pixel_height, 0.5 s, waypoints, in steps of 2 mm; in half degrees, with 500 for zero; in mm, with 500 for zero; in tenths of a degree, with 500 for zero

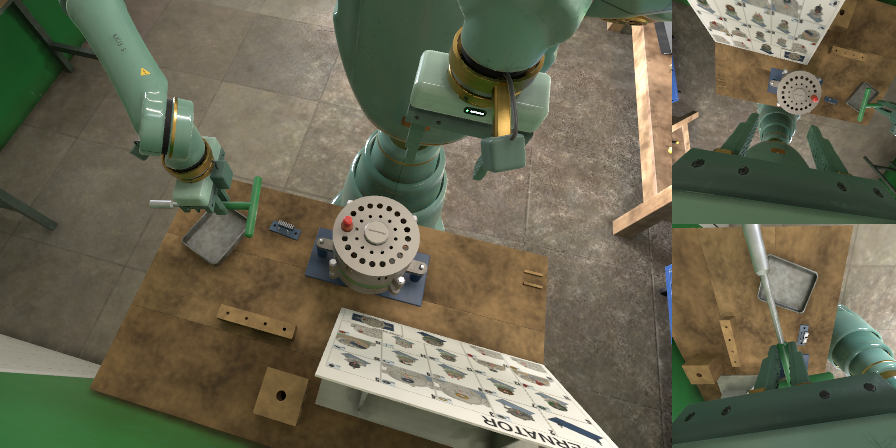R -202 602 311, 7 100 -1, 5 1 100, 13. L 126 361 243, 0 100 0, -96 0 28, 68. Base. Camera 1574, 0 91 41, 100 0 0

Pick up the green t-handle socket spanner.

R241186515489515440487 L367133609500500500469 B500500500
